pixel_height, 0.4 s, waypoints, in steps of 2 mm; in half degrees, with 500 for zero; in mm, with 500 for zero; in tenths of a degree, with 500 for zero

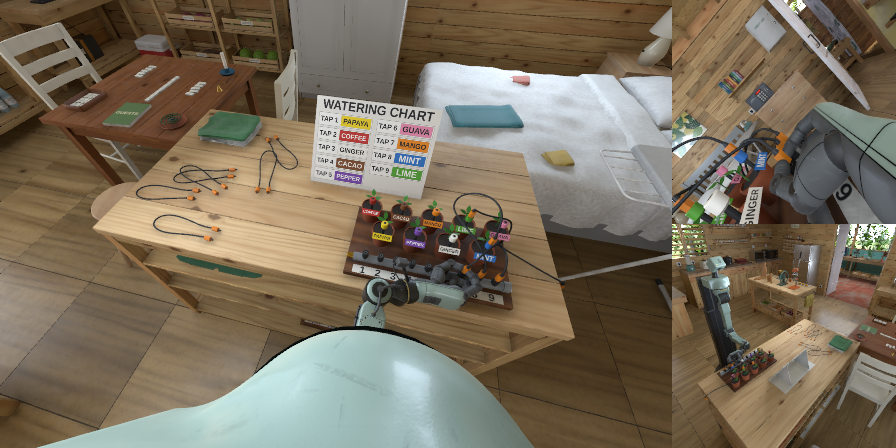R 358 660 353, 72 10 68, 69 -4 -72, 0, tips 25 44 128, 25 67 130, 9 54 76, -13 52 68. Base. Camera 1549, 0 79 61, 100 0 0

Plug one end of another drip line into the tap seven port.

R465269441499500498500t501523486i504479485m500500501r500499501 B499500500
